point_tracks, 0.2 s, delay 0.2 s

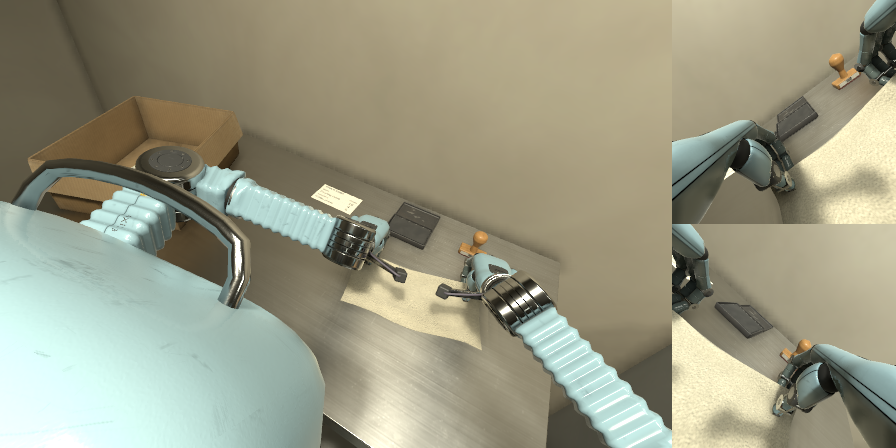R 279 142 677, -9 73 67, 38 -60 70, 10, tips 16 77 127, 25 103 127, 7 104 127, -11 103 122, -28 105 107. L 81 72 728, -9 73 68, -39 60 -70, 8, tips 16 -78 126, 25 -102 127, 6 -103 127, -11 -102 123, -28 -104 106. Camera 1462, 9 -73 -68
0: (490.1, 251.8, 0.596)
1: (466.0, 295.2, 0.666)
2: (467.3, 284.6, 0.687)
3: (0.016, 0.077, 0.127)
4: (0.025, 0.103, 0.127)
5: (0.007, 0.104, 0.127)
6: (-0.011, 0.103, 0.122)
7: (-0.028, 0.105, 0.107)
10: (380.2, 215.2, 0.647)
11: (368.6, 258.8, 0.718)
12: (372.4, 250.5, 0.738)
13: (0.016, -0.078, 0.126)
14: (0.025, -0.102, 0.127)
15: (0.006, -0.103, 0.127)
16: (-0.011, -0.102, 0.123)
17: (-0.028, -0.104, 0.106)

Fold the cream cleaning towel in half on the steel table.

0: (490.2, 251.8, 0.596)
1: (465.8, 297.2, 0.662)
2: (467.6, 282.7, 0.691)
3: (0.016, 0.070, 0.129)
4: (0.025, 0.108, 0.127)
5: (0.007, 0.108, 0.128)
6: (-0.011, 0.109, 0.122)
7: (-0.028, 0.111, 0.106)
10: (380.1, 215.2, 0.647)
11: (367.7, 260.7, 0.713)
12: (373.3, 248.6, 0.742)
13: (0.016, -0.071, 0.128)
14: (0.025, -0.108, 0.127)
15: (0.006, -0.108, 0.127)
16: (-0.011, -0.109, 0.123)
17: (-0.028, -0.111, 0.106)
